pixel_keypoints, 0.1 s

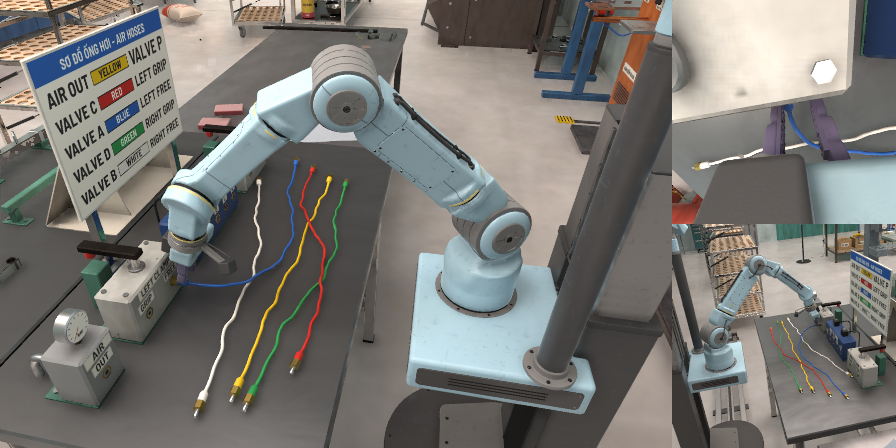R -298 100 944, -27 76 60, 21 -56 80, 27. Base. Camera 692, 0 -82 -58

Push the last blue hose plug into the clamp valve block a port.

R365476508353556509365535508 B500500500
